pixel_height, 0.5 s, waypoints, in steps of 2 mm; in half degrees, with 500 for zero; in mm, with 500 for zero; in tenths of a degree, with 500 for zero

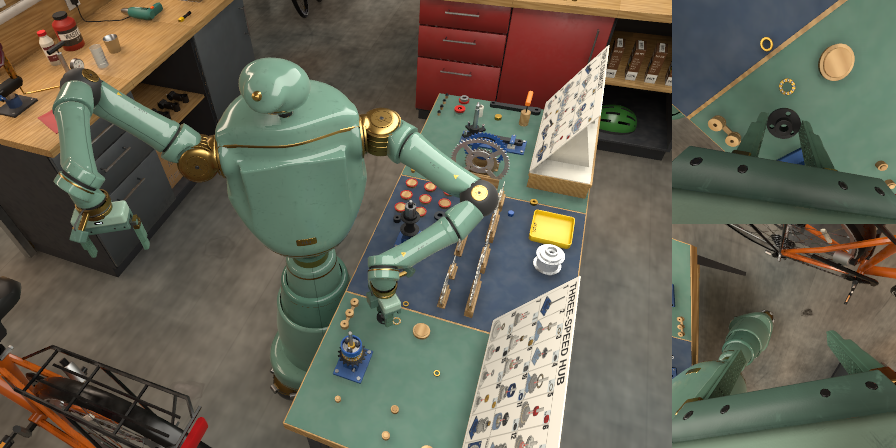R -565 874 773, 0 100 0, -99 0 -14, 110. L 42 1232 791, 1 100 0, 36 -1 -93, 43. Base. Camera 2143, -6 73 68, 100 8 0

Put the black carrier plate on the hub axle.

R118246635 L354319519500511500492 B500500500
